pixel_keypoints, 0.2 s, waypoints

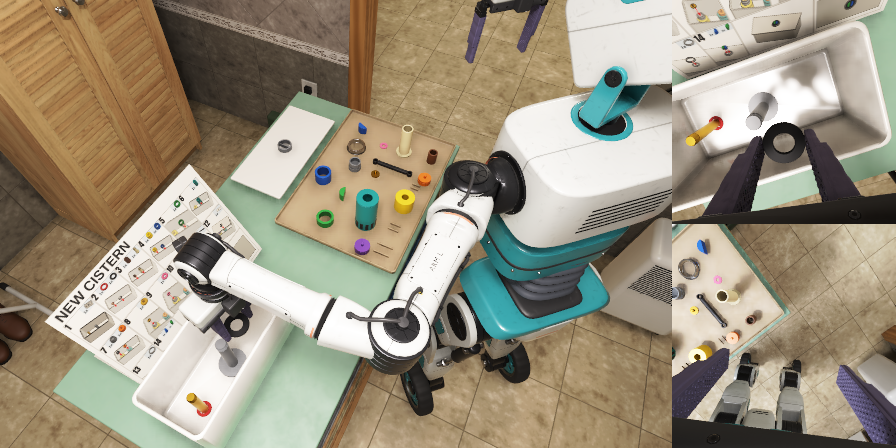R 384 -415 1068, 0 55 83, 96 -25 16, 128. L -196 193 870, 1 55 83, 60 -67 44, 48. Base. Camera 1849, 0 -55 -83

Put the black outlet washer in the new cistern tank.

L378618504402637501382671506
